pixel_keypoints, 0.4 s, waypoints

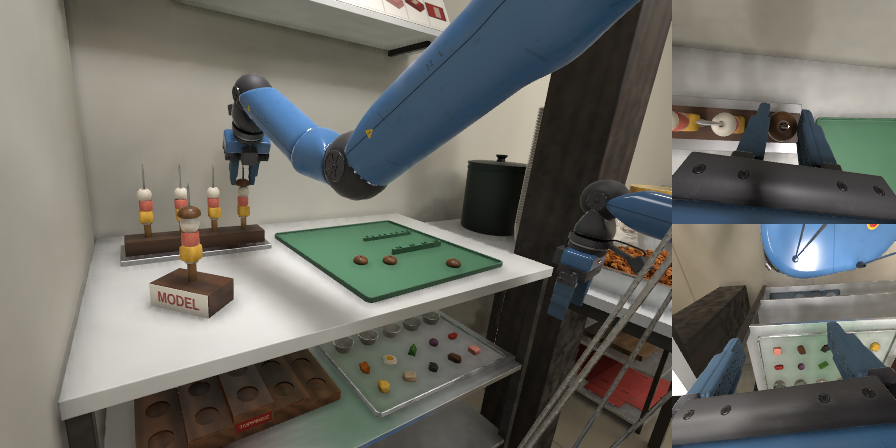R 476 166 704, -11 94 31, -78 11 -61, 94. L -227 -112 826, -29 64 71, 90 -6 42, 33. Camera 1129, 6 -96 -26

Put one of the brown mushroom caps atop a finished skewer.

R747539500737608501717630501 L411370500416431498397431502
